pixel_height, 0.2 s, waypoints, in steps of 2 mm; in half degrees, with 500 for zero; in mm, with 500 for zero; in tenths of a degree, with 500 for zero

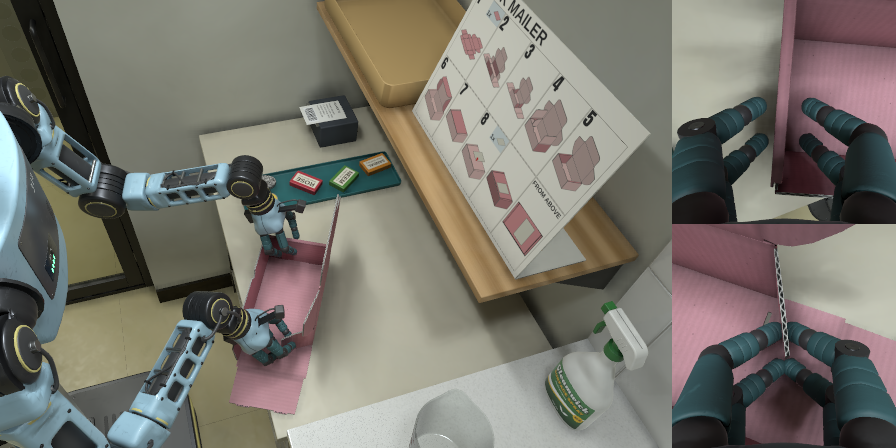R -49 1075 543, 59 80 11, 19 0 -98, 0, tips 19 -7 129, 19 7 130, -19 6 129, -19 -6 129. L -54 1043 781, 37 93 -4, -9 -1 -100, 28, tips 18 22 131, 19 -22 131, -19 -22 131, -19 22 131. Base. Camera 1906, 4 78 63, 100 -6 0

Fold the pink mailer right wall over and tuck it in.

R282344415t500506497i498487494m500489494r500512494 L286245426500500500492t500495500i500505500m500505500r500495500 B500500500
